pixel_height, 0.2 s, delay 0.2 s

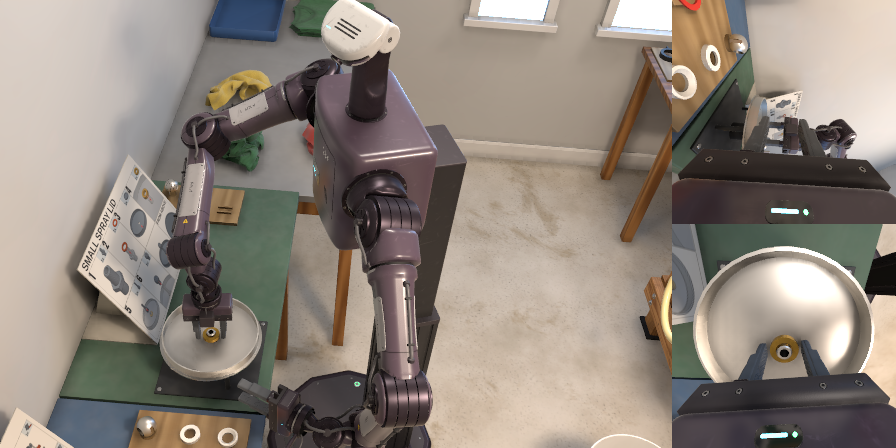R -228 1378 1041, 0 100 0, 100 0 6, 48. L -126 1315 840, -89 0 46, 0 -100 0, 41. Base. Camera 1476, 4 69 72, 100 -5 0

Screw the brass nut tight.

R210331099500401500500 L244391160
